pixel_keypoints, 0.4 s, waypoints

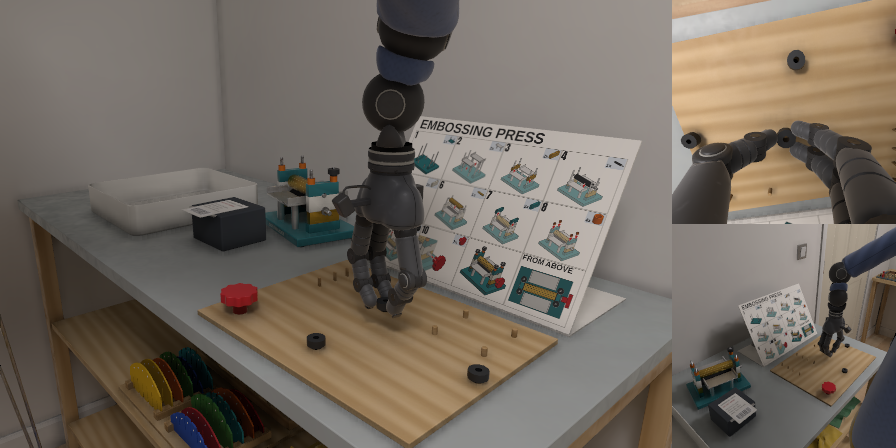R 70 100 778, 0 96 29, -48 -26 84, 16, tips 0 -20 176, 15 18 178, -15 19 178. Base. Camera 389, 0 -96 -29

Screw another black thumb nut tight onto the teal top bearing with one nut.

R532404576537524585524520561t500506498i500496499m500496499 B500500500
